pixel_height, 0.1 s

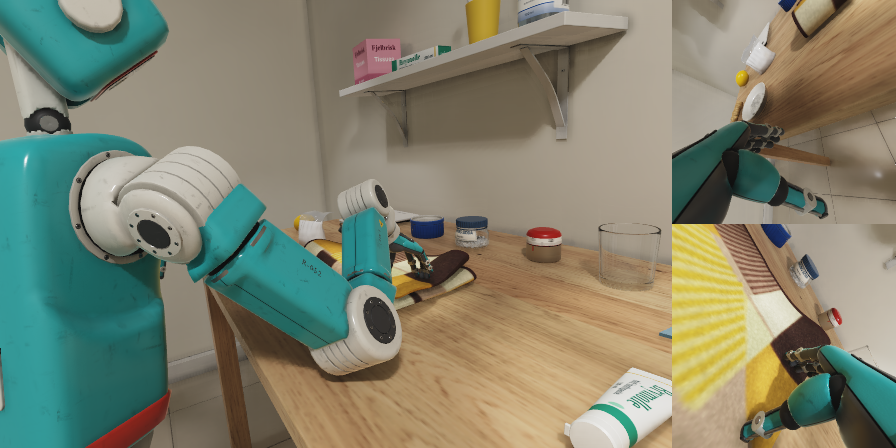R 91 232 616, 0 100 0, 81 0 59, 63, tips 10 -7 81, 14 70 82, 2 71 82, -8 70 80, -19 69 68. L -331 211 728, 0 100 0, -48 0 -88, 63, tips 10 7 81, 14 -70 82, 3 -70 83, -8 -70 80, -19 -69 67. Camera 265, -2 20 98, 100 9 0

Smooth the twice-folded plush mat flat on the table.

R401280030500500500500t500499500i500500500m500499500r500500500l500500500 L177268053t500500500i500499500m500500500r500500500l500500500
